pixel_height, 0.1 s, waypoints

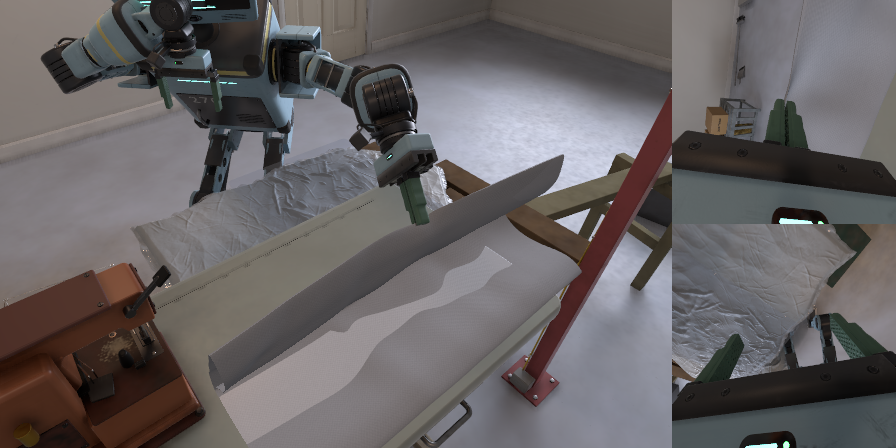R -335 471 970, 0 100 0, -99 0 12, 110. L 134 455 538, 23 59 -77, -38 79 49, 2. Camera 875, 0 66 75, 100 0 0

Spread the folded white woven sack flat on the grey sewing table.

R192103404500500500500 L419216421500500500498
